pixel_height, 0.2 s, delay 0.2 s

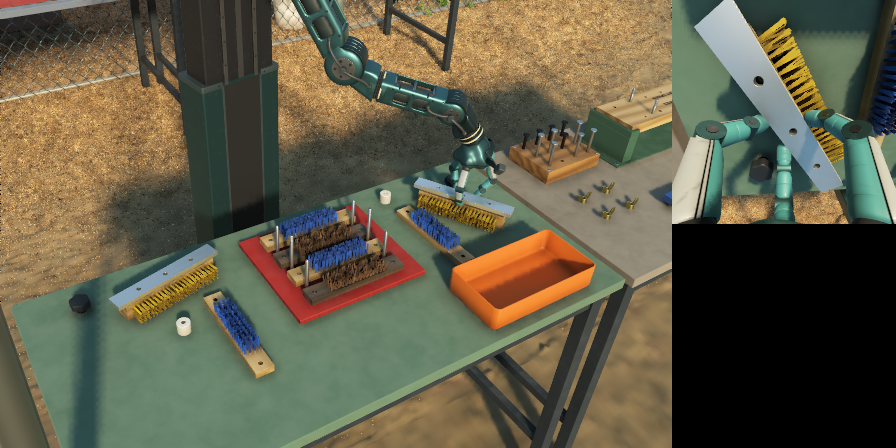R 359 996 1439, -3 100 -4, -100 -3 -2, 43, tips 0 -28 150, 31 18 153, -22 13 150. Base. Camera 1044, 2 61 79, 100 -4 0

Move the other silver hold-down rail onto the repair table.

R464193047500500500527t500485502i507504500m484509502 B500500500
